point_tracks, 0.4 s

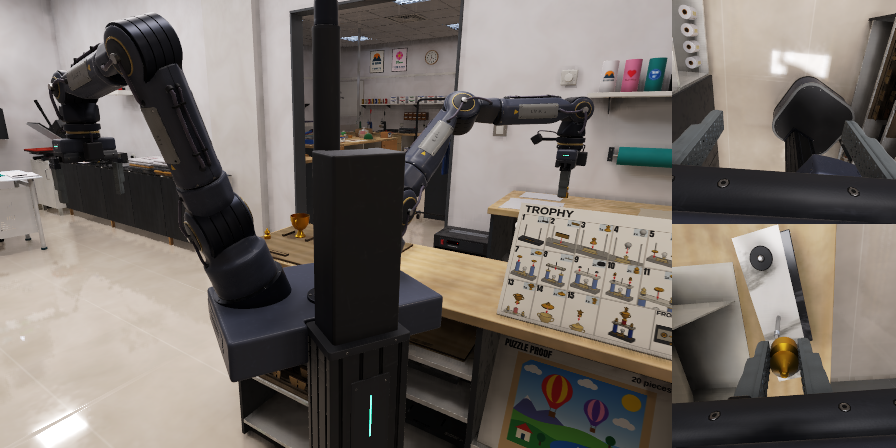R 642 -91 1154, 0 96 26, 56 -22 80, 25. L -545 -70 914, 0 96 27, 58 -22 79, 110. Base. Camera 1361, 0 -96 -27
0: (568.3, 147.9, 1.122)
1: (560.8, 192.0, 1.136)
2: (562.7, 189.6, 1.171)
10: (83.1, 137.5, 0.882)
11: (120.7, 187.6, 0.966)
12: (60.0, 196.9, 0.863)
base: (0.000, 0.000, 0.000)

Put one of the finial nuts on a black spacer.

0: (598.0, 164.7, 1.095)
1: (590.9, 208.9, 1.118)
2: (590.0, 207.4, 1.136)
10: (83.5, 137.2, 0.882)
11: (121.0, 187.3, 0.965)
12: (60.3, 196.6, 0.863)
